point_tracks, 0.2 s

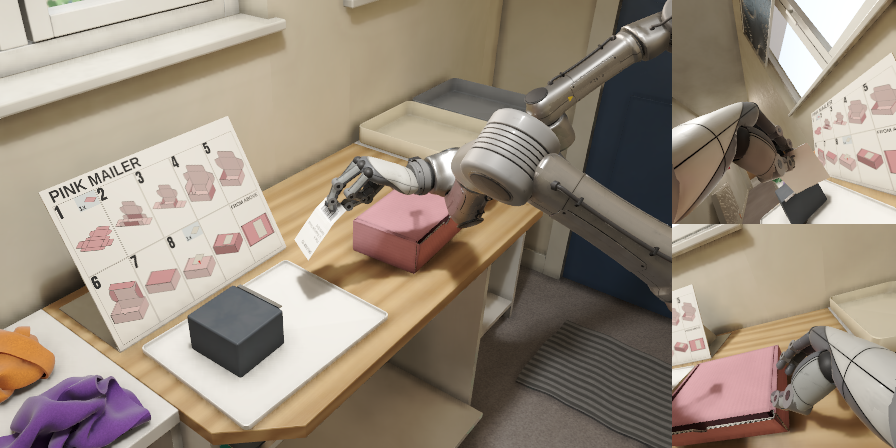R 271 -91 1492, -62 79 -6, -59 -41 69, 34, tips 15 26 134, 26 76 136, 7 76 135, -11 43 71. L -3 -35 1199, -76 63 13, 56 54 63, 0, tips 17 -40 134, 26 -53 135, 7 -53 134, -11 -45 62. Base. Camera 1591, 0 -85 -52
0: (488.6, 140.5, 1.498)
1: (465.0, 186.8, 1.473)
2: (447.8, 177.9, 1.510)
3: (0.015, 0.026, 0.134)
4: (0.026, 0.076, 0.136)
5: (0.007, 0.076, 0.135)
6: (-0.011, 0.043, 0.071)
10: (384.8, 160.2, 1.184)
11: (336.4, 206.4, 1.206)
12: (330.2, 200.2, 1.193)
13: (0.017, -0.040, 0.134)
14: (0.026, -0.053, 0.135)
15: (0.007, -0.053, 0.134)
16: (-0.011, -0.045, 0.062)
base: (0.000, 0.000, 0.000)

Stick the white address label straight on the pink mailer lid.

0: (487.9, 142.6, 1.500)
1: (464.8, 189.3, 1.474)
2: (446.5, 179.6, 1.513)
3: (0.014, 0.022, 0.135)
4: (0.026, 0.076, 0.135)
10: (402.2, 160.0, 1.196)
11: (351.7, 202.0, 1.226)
12: (345.6, 195.4, 1.214)
13: (0.015, -0.045, 0.132)
14: (0.025, -0.049, 0.134)
15: (0.006, -0.051, 0.133)
16: (-0.011, -0.045, 0.063)
